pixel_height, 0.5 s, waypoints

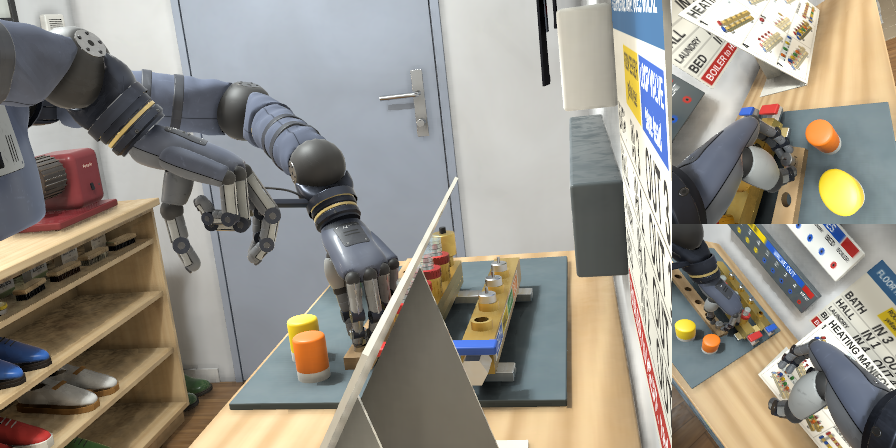R -136 185 795, 1 100 0, 100 -1 8, 46, tips 15 16 124, 24 77 125, 6 77 125, -10 40 66, -21 39 59. L -19 350 985, 0 100 0, -39 0 92, 17, tips 15 -28 125, 24 -60 126, 6 -60 126, -10 -40 66, -21 -39 60. Base. Camera 399, -3 21 98, 99 14 0

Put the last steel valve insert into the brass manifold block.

R222252214500500500499t500500500i500500500m500499500l500500500 L357319063500500500484t501488497i499507498m500504497r500500494l501500496 B500500500
